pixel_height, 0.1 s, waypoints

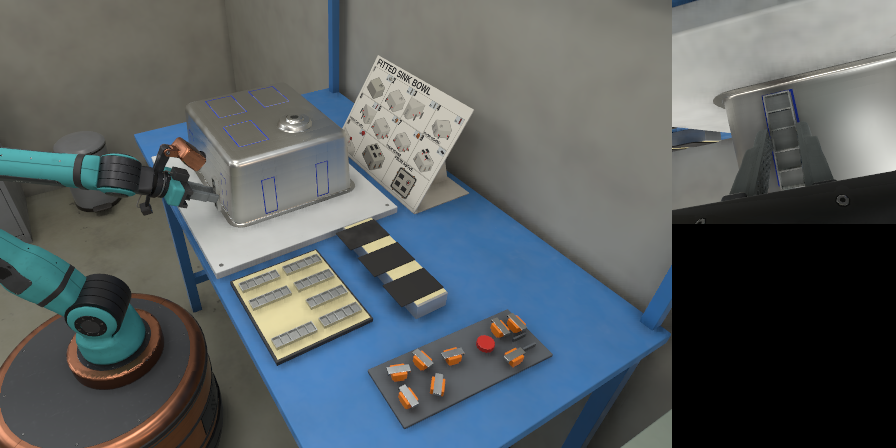R -313 728 1023, 74 53 42, -50 0 87, 25. Base. Camera 794, 0 63 78, 100 0 0

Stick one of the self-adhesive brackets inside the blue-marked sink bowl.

R210193066500500501475 B500501500
